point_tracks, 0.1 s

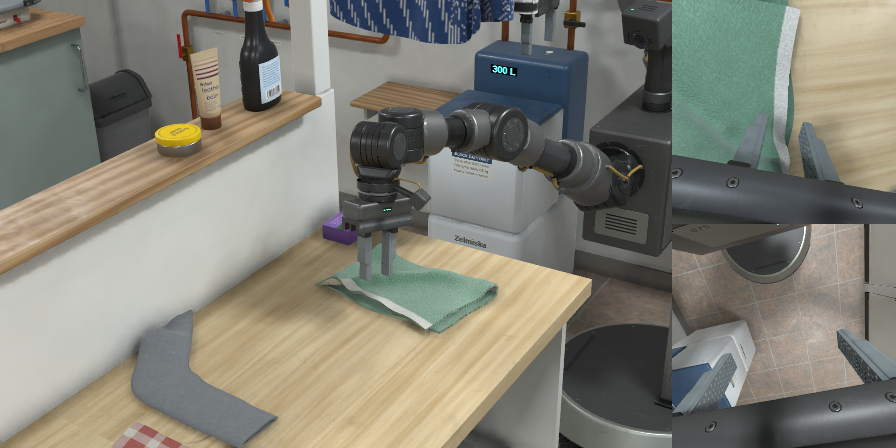R 453 -407 2292, 4 89 44, -57 39 -73, 110. L 66 76 1679, -1 97 24, -80 14 -58, 35. Camera 879, -4 -90 -44
0: (539.5, -11.9, 2.239)
1: (549.1, 34.1, 2.340)
2: (524.6, 49.1, 2.245)
10: (376.8, 197.8, 1.650)
11: (362.2, 271.8, 1.663)
12: (388.3, 266.3, 1.695)

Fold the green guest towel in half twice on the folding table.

0: (539.6, -11.9, 2.239)
1: (549.1, 34.1, 2.340)
2: (524.6, 49.1, 2.245)
10: (388.9, 208.5, 1.632)
11: (379.6, 284.6, 1.641)
12: (407.0, 278.0, 1.670)
